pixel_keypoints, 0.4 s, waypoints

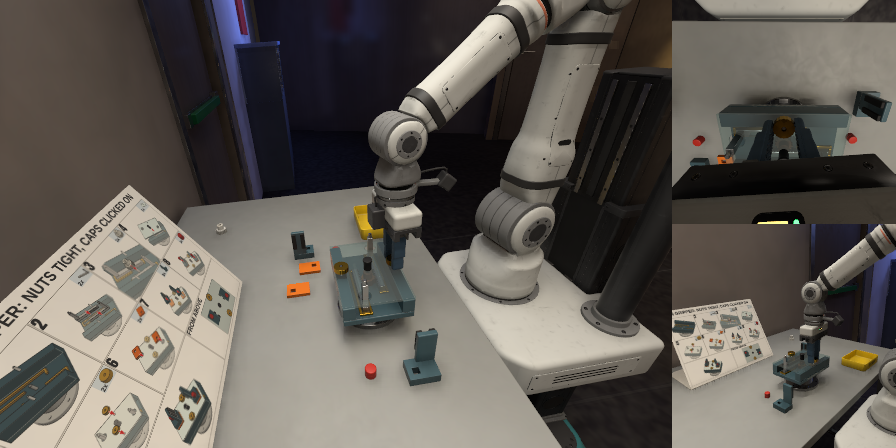R 108 62 589, 7 86 51, 23 48 -84, 26. Base. Camera 474, -6 -86 -51

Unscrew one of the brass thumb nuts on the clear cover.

R558461500551546473562549527 B500500500
